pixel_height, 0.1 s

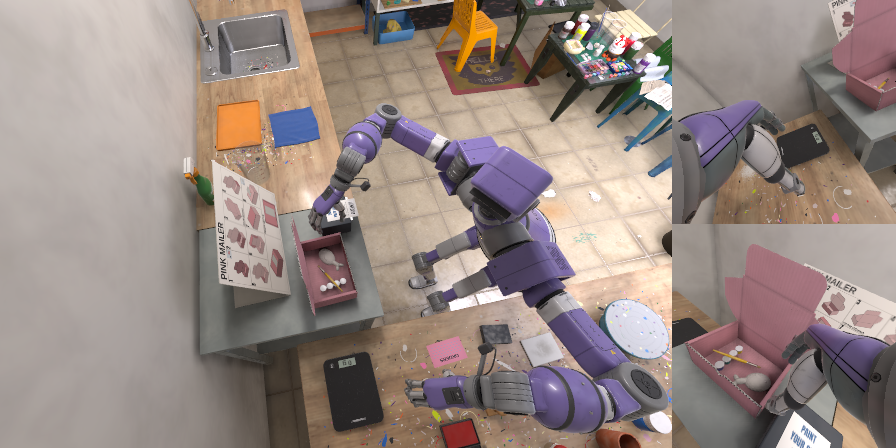R -43 912 461, 9 96 -26, -87 -5 -49, 67, tips 15 6 124, 21 88 125, 4 86 125, -12 86 122. L 207 887 7, -6 98 21, 96 0 27, 86, tips 15 3 125, 21 -96 126, 4 -99 126, -12 -97 122. Base. Camera 1065, -3 89 45, 100 3 0

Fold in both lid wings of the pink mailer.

R327213161491506495479t500512500i500488500m500490500r500490500 L414370182507499503495t500498500i500504500m500504500r500503500 B500500500
